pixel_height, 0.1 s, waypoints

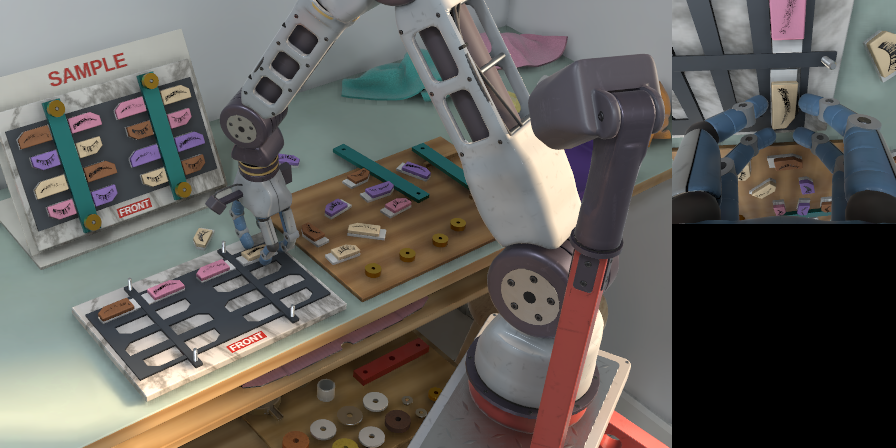R -59 1016 1336, 7 99 11, -61 -4 79, 28, tips 18 -22 146, 18 22 147, -18 17 145, -18 -16 145. Base. Camera 1051, 3 59 81, 100 -5 0

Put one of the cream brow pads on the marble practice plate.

R263240038506499507501t500500500i500500500m500505501r500496501 B500500500
